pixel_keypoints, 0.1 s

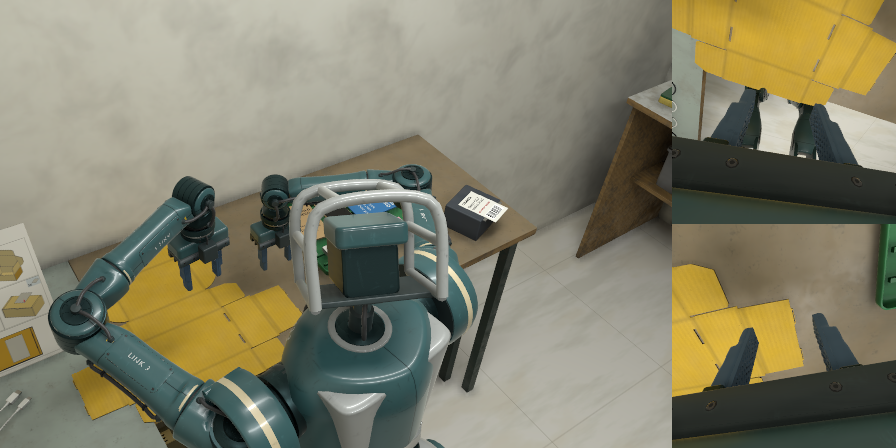R -144 85 1672, -5 75 66, 83 -34 44, 56. L -270 106 1404, -5 75 66, 76 -40 51, 56. Base. Camera 1274, 5 -75 -66

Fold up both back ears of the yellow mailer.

R424501501419561506433552497 L341528514355585507337598520 B500500500
